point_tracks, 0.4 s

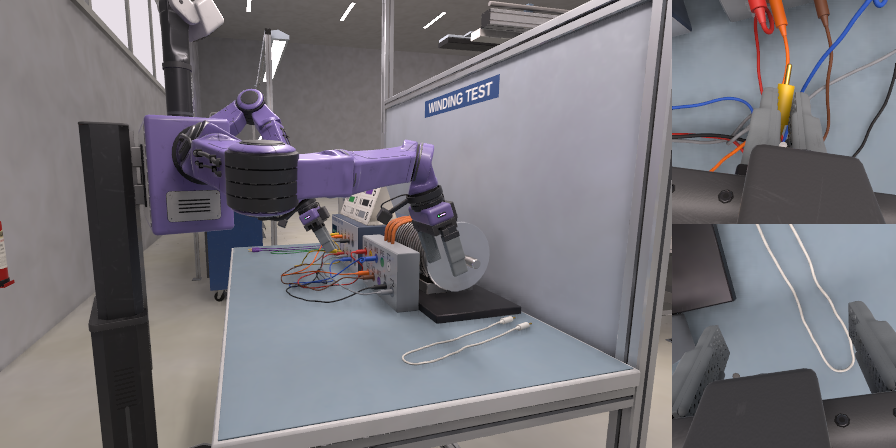R 220 75 755, 34 92 20, 21 14 -97, 94. L -18 68 1112, 49 87 3, -18 14 -97, 11. Base. Camera 351, -1 -99 -14
0: (427.0, 205.1, 0.730)
1: (431.3, 254.2, 0.810)
2: (459.3, 267.7, 0.700)
10: (308.6, 210.8, 1.108)
11: (327.7, 247.1, 1.097)
12: (329.8, 245.0, 1.127)
base: (0.000, 0.000, 0.000)

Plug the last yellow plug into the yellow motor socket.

0: (426.9, 205.1, 0.730)
1: (431.3, 254.2, 0.810)
2: (459.3, 267.6, 0.700)
10: (321.3, 211.1, 1.054)
11: (343.0, 247.3, 1.070)
12: (341.6, 245.8, 1.089)
